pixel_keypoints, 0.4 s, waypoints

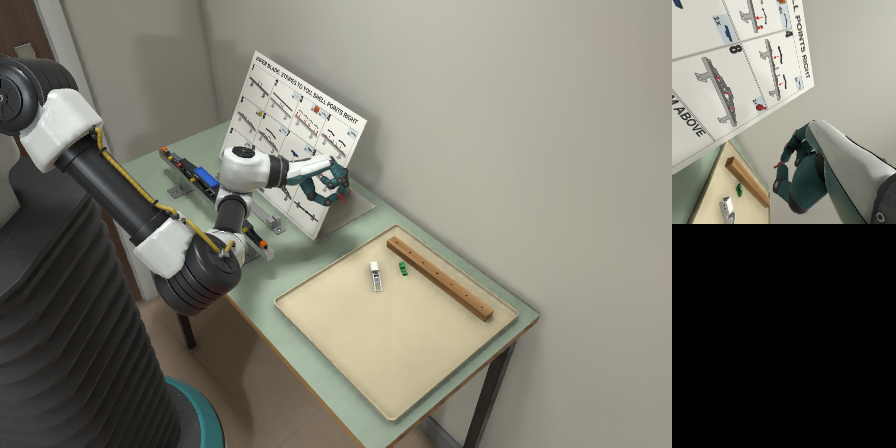R 15 -57 1169, 68 66 32, 66 -74 14, 0, tips 18 35 106, 19 54 108, 6 44 65, -10 40 59, -20 38 54. Base. Camera 916, 0 -73 -68

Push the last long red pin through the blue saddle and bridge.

R393395516446435505448422510t501506498i501494496m500500501r500500499l501500500 B500500500
